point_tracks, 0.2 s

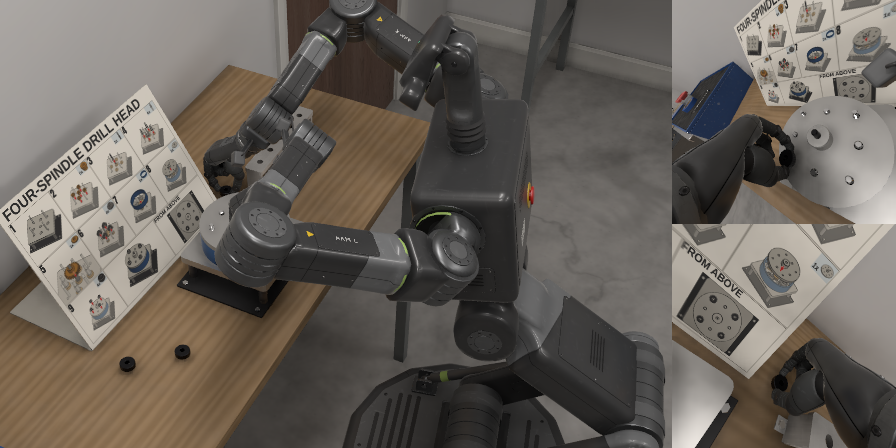R -228 -74 2082, 0 73 68, -92 -27 29, 11, tips 15 28 124, 16 65 125, 6 45 63, -10 43 56, -22 41 51. L -149 22 1818, 0 73 68, 96 -20 21, 5, tips 4 -32 124, 26 -61 125, 7 -44 70, -10 -42 61, -22 -41 56. Camera 1391, 0 -73 -68
0: (219.9, 141.4, 2.000)
1: (231.1, 189.2, 2.078)
2: (217.6, 185.2, 2.087)
3: (0.015, 0.028, 0.124)
4: (0.016, 0.065, 0.125)
5: (0.006, 0.045, 0.063)
6: (-0.010, 0.043, 0.056)
7: (-0.022, 0.041, 0.051)
10: (248.3, 184.7, 1.736)
11: (259.0, 233.6, 1.821)
12: (245.4, 236.4, 1.815)
13: (0.004, -0.032, 0.124)
14: (0.026, -0.061, 0.125)
15: (0.007, -0.044, 0.070)
16: (-0.010, -0.042, 0.061)
17: (-0.022, -0.041, 0.056)

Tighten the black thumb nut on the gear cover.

0: (219.8, 141.5, 2.000)
1: (228.6, 188.5, 2.079)
2: (220.0, 186.0, 2.085)
3: (0.016, 0.038, 0.122)
4: (0.017, 0.055, 0.123)
6: (-0.011, 0.042, 0.056)
7: (-0.021, 0.040, 0.052)
10: (248.2, 185.0, 1.736)
11: (257.6, 234.2, 1.820)
12: (246.8, 236.4, 1.816)
13: (-0.001, -0.035, 0.124)
14: (0.030, -0.060, 0.125)
